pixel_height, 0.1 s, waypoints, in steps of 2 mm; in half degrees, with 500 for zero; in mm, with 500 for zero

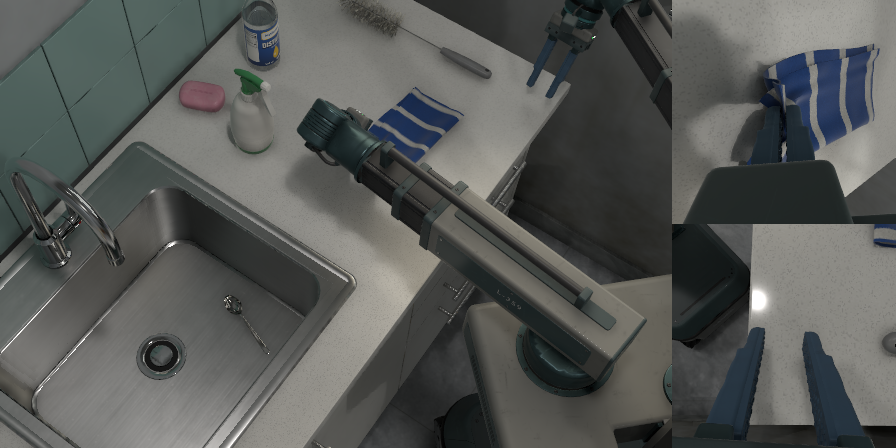R 394 1480 1117, -33 85 -41, -78 -1 62, 30. L 70 1476 988, 35 83 43, 53 -55 65, 3. Camera 2436, 1 87 48, 100 -1 0

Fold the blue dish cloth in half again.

R541085478500500500500 L370140481501500499497
